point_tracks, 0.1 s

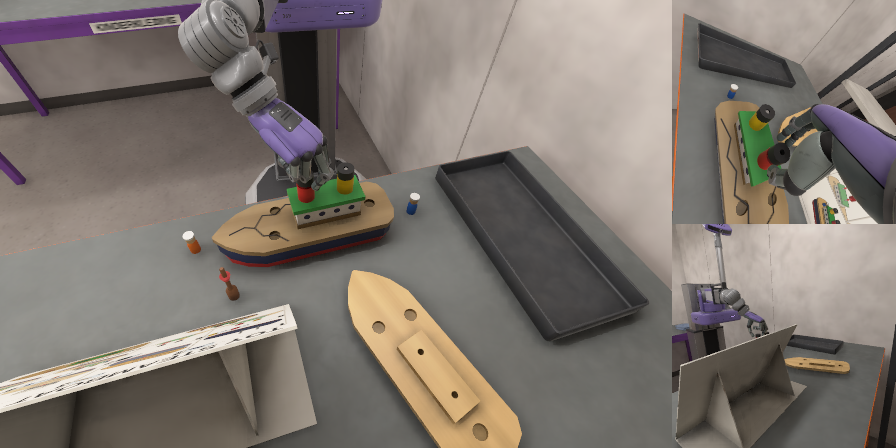R -52 -82 576, -2 61 79, 88 38 -28, 38, tips 15 21 121, 24 74 123, 6 74 123, -8 30 75, -18 31 66. Base. Camera 574, 1 -62 -79
0: (298.9, 111.3, 0.481)
1: (288.9, 167.9, 0.584)
2: (318.7, 179.9, 0.568)
3: (0.015, 0.021, 0.121)
4: (0.024, 0.074, 0.123)
5: (0.006, 0.074, 0.123)
6: (-0.008, 0.030, 0.075)
7: (-0.018, 0.031, 0.066)
base: (0.000, 0.000, 0.000)

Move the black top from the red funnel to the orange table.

0: (298.7, 110.7, 0.482)
1: (295.0, 163.7, 0.591)
2: (313.1, 184.1, 0.562)
3: (0.015, 0.021, 0.122)
4: (0.023, 0.075, 0.123)
5: (0.007, 0.074, 0.122)
6: (-0.008, 0.031, 0.078)
7: (-0.018, 0.032, 0.068)
